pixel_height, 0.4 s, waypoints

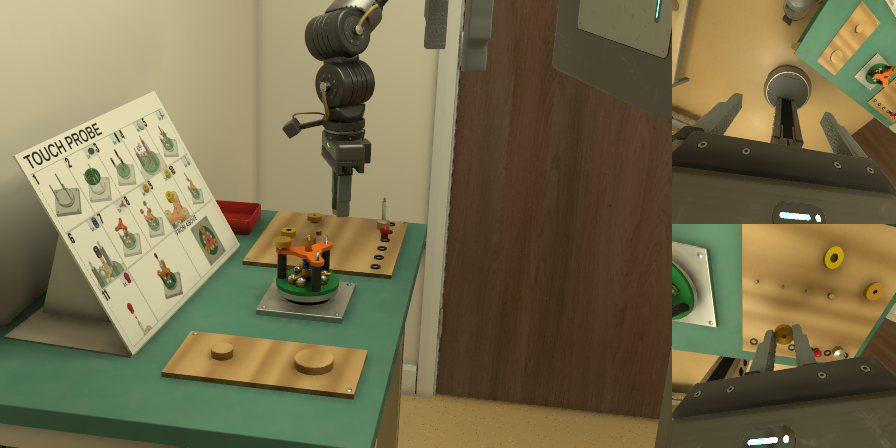R 22 510 1484, 0 100 0, -23 0 97, 24. L 114 140 876, 0 100 0, -18 0 98, 110. Camera 592, 1 34 94, 100 -3 0

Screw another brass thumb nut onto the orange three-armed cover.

R333203113500409500492 L453046452
